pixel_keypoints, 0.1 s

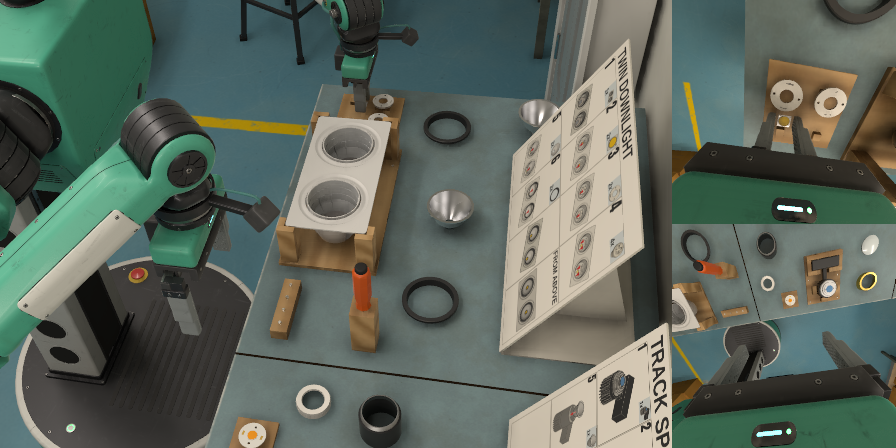R -147 65 965, 6 67 74, -19 74 -65, 110. L 50 -236 1626, 6 67 74, -21 73 -65, 25. Base. Camera 1868, -6 -67 -74

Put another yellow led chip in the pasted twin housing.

R350476500386520500353654500 L523237500523324502526305499 B500500500
